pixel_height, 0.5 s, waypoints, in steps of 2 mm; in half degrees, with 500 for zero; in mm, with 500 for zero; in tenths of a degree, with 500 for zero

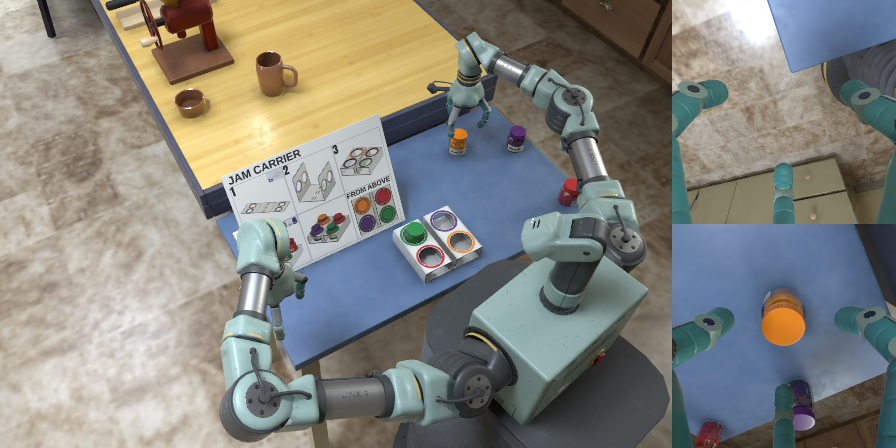R 310 1209 1271, 0 100 0, 60 0 80, 87, tips 0 -51 147, 45 26 147, -45 26 147. L -153 1105 629, 0 100 0, 77 0 64, 96, tips 0 56 147, 48 -28 147, -48 -28 147. Base. Camera 2143, -2 79 61, 100 3 0

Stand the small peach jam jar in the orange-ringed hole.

R459132446500500500476t500511500i489493500m511494500 L276309519500500500501t500500500i500500500m500500500 B500500500
